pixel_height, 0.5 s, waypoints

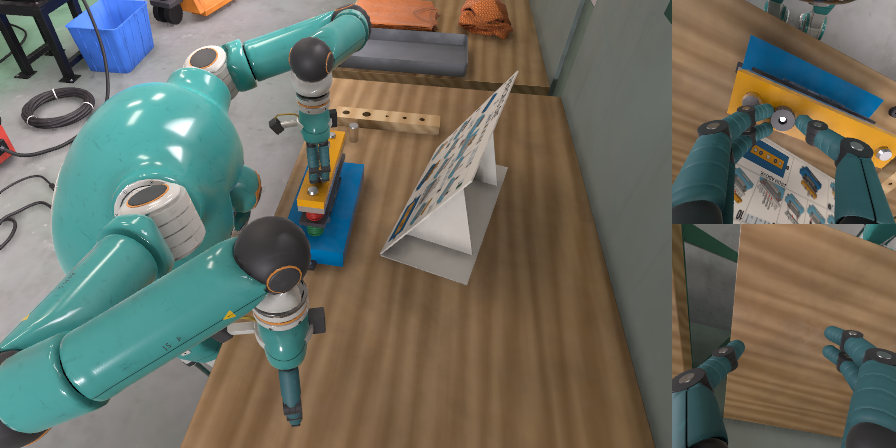R -63 570 290, 0 100 -1, -13 1 99, 86, tips 0 -52 145, 12 51 147, -12 51 147. L -45 604 752, 0 100 0, -17 0 99, 23, tips 0 21 145, 12 -19 147, -12 -20 147. Base. Camera 784, -1 71 70, 100 1 0

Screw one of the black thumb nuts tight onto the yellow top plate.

R291375213500500500501t500500500i500500500m500500500 L315169181500414500510t500505500i500494500m500495500 B500500500
